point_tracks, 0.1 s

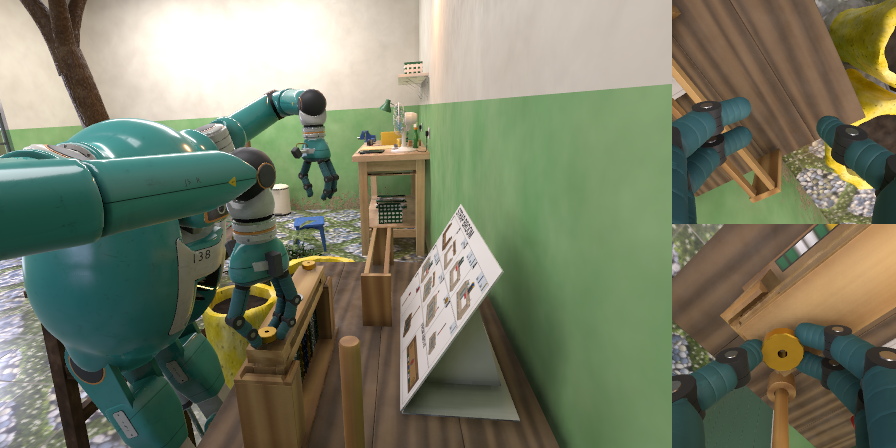R -101 160 583, 6 96 28, 69 -24 68, 19, tips 0 -21 145, 12 16 146, -12 15 146. L -49 -86 1076, 6 96 27, -74 -14 66, 46, tips 0 32 145, 12 -31 146, -12 -31 146. Base. Camera 504, -6 -96 -28
0: (257.3, 254.9, 0.550)
1: (255.6, 336.4, 0.569)
2: (277.2, 325.1, 0.596)
3: (0.000, -0.021, 0.145)
4: (0.012, 0.016, 0.146)
5: (-0.012, 0.015, 0.146)
10: (314.1, 147.3, 1.043)
11: (308.9, 190.6, 1.097)
12: (326.0, 192.8, 1.054)
13: (0.000, 0.032, 0.145)
14: (0.012, -0.031, 0.146)
15: (-0.012, -0.031, 0.146)
base: (0.000, 0.000, 0.000)

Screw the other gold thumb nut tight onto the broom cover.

0: (257.4, 255.8, 0.550)
1: (258.4, 333.8, 0.578)
2: (274.4, 328.6, 0.590)
3: (0.000, -0.005, 0.139)
4: (0.012, 0.002, 0.140)
5: (-0.012, 0.002, 0.141)
10: (314.1, 147.0, 1.043)
11: (308.9, 190.3, 1.097)
12: (326.0, 192.4, 1.054)
14: (0.012, -0.032, 0.146)
